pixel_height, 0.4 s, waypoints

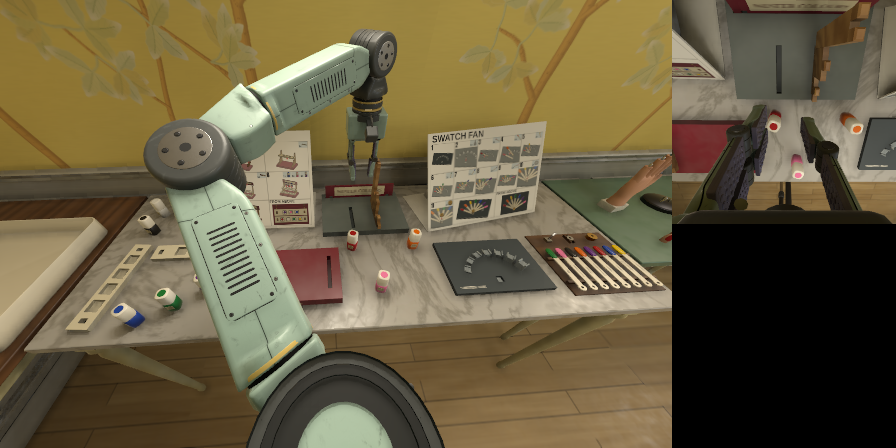R 67 321 513, 0 100 0, 100 0 6, 34. Base. Camera 548, 0 71 70, 100 0 0

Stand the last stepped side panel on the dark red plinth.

R380148233501501500500 B500500500
